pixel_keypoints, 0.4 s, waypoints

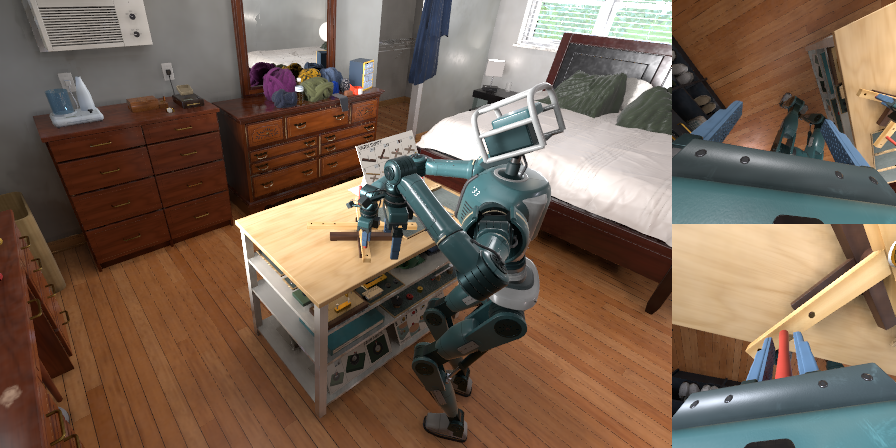R 118 65 1479, -3 83 55, 39 -50 77, 27. L 148 46 1010, -2 83 55, -3 -55 83, 110. Base. Camera 978, 3 -83 -55

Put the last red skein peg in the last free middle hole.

R533447455 B500500500
